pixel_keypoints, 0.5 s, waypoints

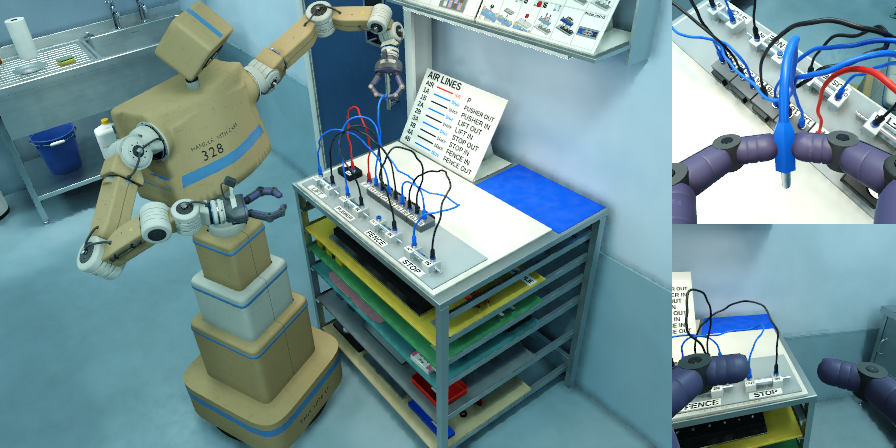R -125 -57 1453, 96 -18 22, 28 54 -79, 40, tips 0 -29 130, 0 28 131. L 166 -411 1980, -9 98 -16, -97 -5 25, 6, tips 0 12 129, 0 -10 130. Base. Camera 1157, -10 -81 -58

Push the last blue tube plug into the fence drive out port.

R399476500446455498451471502i500500500 L546278467545320443549319445t500488493i500518489 B500500500
